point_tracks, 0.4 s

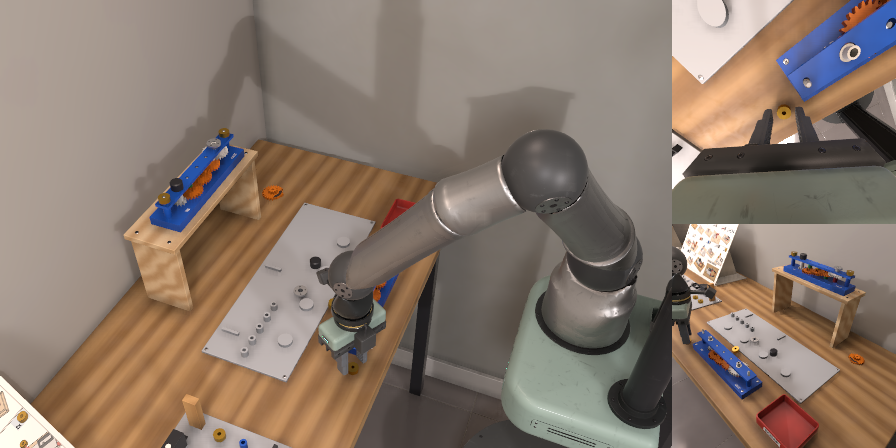R 29 244 1217, 1 74 68, 80 -41 43, 32. Camera 1025, -2 -74 -67
0: (351.6, 316.7, 1.136)
1: (339.7, 367.3, 1.206)
2: (362.8, 352.7, 1.228)

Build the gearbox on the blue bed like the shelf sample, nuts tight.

0: (351.7, 321.4, 1.145)
1: (339.9, 371.5, 1.215)
2: (362.8, 356.9, 1.238)
